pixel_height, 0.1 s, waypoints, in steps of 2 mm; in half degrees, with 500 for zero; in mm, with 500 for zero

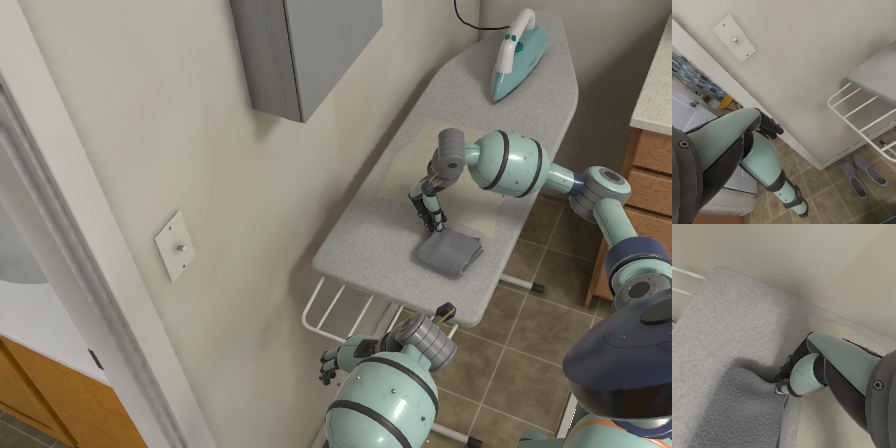R 113 1179 1059, 26 93 -27, -63 37 68, 0, tips 14 40 126, 22 52 126, 4 52 126, -13 47 122. L -36 1036 608, 0 100 0, 89 0 -46, 96, tips 15 12 123, 21 -106 124, 4 -106 125, -13 -107 122. Camera 2097, -6 74 67, 100 8 0

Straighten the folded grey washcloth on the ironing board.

R434225457500499501500t505537482i496479490m501490495r500500500 L367379531
